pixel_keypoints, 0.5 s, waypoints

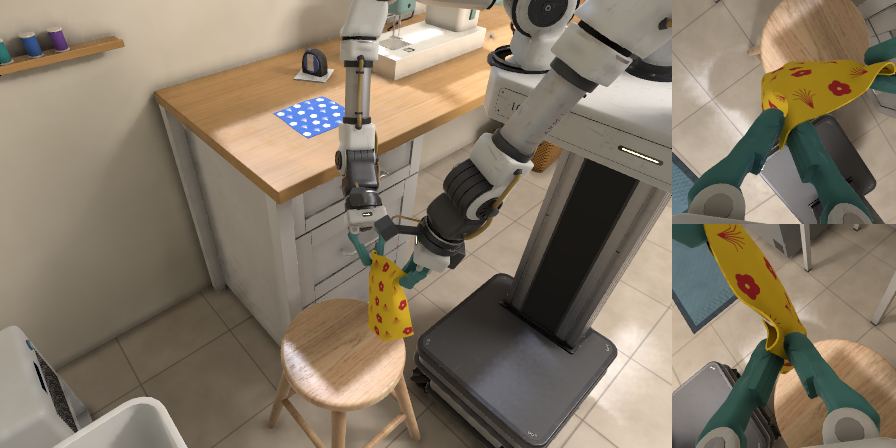R 66 63 790, 14 96 -22, -99 12 -12, 2. L 116 84 695, -34 67 66, 16 -65 74, 2. Camera 1332, -1 -75 -66

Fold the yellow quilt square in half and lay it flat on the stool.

R524458503539550501530552502 L608502500571571498571583503
